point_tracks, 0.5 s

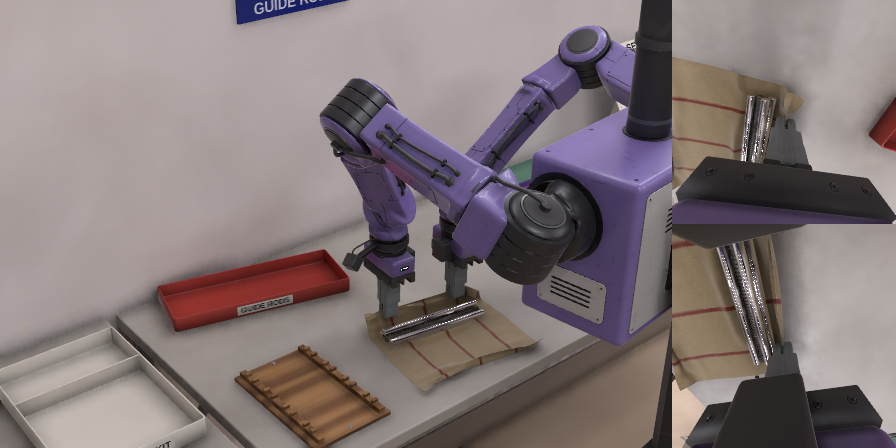R 223 122 1866, 1 88 47, -51 -40 76, 2. L 95 153 1809, 2 88 47, -51 -39 77, 2. Base. Camera 1815, -2 -89 -46
0: (457.0, 231.9, 1.810)
1: (457.7, 291.0, 1.858)
2: (450.6, 285.8, 1.874)
10: (388.1, 249.8, 1.753)
11: (384.3, 304.7, 1.817)
12: (391.1, 310.3, 1.800)
base: (0.000, 0.000, 0.000)

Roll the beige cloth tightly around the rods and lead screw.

0: (458.4, 231.7, 1.806)
1: (459.1, 290.9, 1.854)
2: (452.2, 285.8, 1.870)
10: (389.8, 249.7, 1.747)
11: (385.6, 304.7, 1.812)
12: (393.1, 310.8, 1.793)
